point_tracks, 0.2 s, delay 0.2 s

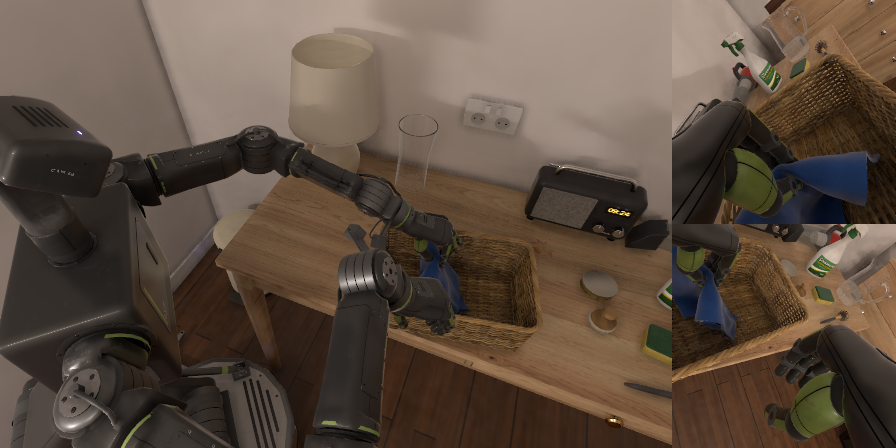R 141 167 715, 2 69 73, 95 -24 20, 30, tips 14 25 124, 21 69 125, 4 70 125, -13 70 122, -27 72 109. L 236 83 901, 34 69 64, -92 9 39, 3, tips 15 -28 123, 21 -47 124, 3 -46 125, -12 -47 121, -28 -88 110. Camera 863, -3 -68 -73
0: (424.0, 277.6, 0.628)
1: (401.8, 321.5, 0.710)
2: (427.2, 313.3, 0.720)
3: (0.014, 0.025, 0.124)
4: (0.021, 0.069, 0.125)
5: (0.004, 0.070, 0.125)
6: (-0.013, 0.070, 0.122)
7: (-0.027, 0.072, 0.109)
10: (430.3, 223.0, 0.825)
11: (435.2, 260.4, 0.906)
12: (445.6, 259.9, 0.897)
13: (0.015, -0.028, 0.123)
14: (0.021, -0.047, 0.124)
15: (0.003, -0.046, 0.125)
16: (-0.012, -0.047, 0.121)
17: (-0.028, -0.088, 0.110)

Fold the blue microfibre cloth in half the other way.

0: (423.9, 277.5, 0.628)
1: (401.7, 321.4, 0.710)
2: (427.2, 313.2, 0.720)
3: (0.015, 0.025, 0.124)
4: (0.021, 0.070, 0.125)
10: (431.7, 220.5, 0.819)
11: (436.2, 258.4, 0.900)
12: (445.4, 258.0, 0.892)
13: (0.019, -0.065, 0.106)
14: (0.018, -0.025, 0.113)
15: (0.005, -0.036, 0.118)
16: (-0.012, -0.048, 0.121)
17: (-0.028, -0.089, 0.110)
